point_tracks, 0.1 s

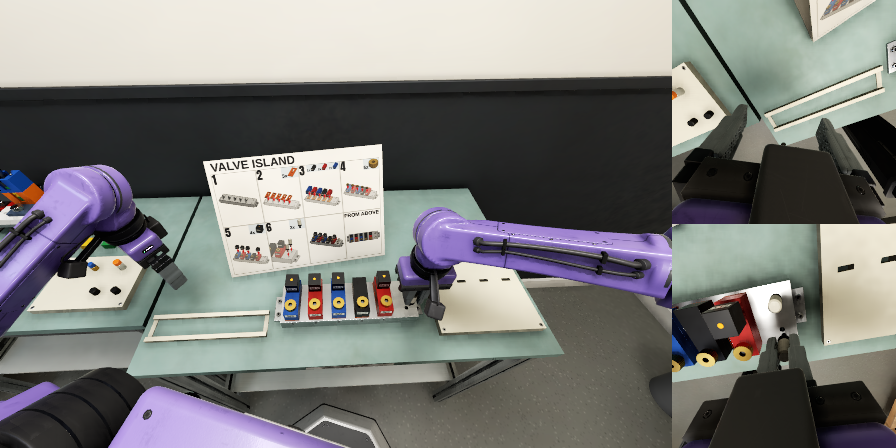R 166 156 555, 0 66 75, 100 -4 3, 16. L -359 93 533, 0 66 75, 84 41 -36, 92. Base. Head 14 49. Camera 610, 0 -66 -75
0: (426.6, 265.3, 0.465)
1: (403.8, 295.7, 0.555)
2: (420.1, 295.0, 0.556)
10: (126.7, 231.3, 0.443)
11: (178.6, 281.4, 0.513)
12: (146.2, 255.8, 0.553)
base: (0.000, 0.000, 0.000)
head: (0.249, 0.848)

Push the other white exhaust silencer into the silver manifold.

0: (424.9, 267.0, 0.468)
1: (405.9, 296.8, 0.557)
2: (415.1, 296.4, 0.558)
10: (126.8, 231.3, 0.443)
11: (178.6, 281.4, 0.513)
12: (146.2, 255.9, 0.553)
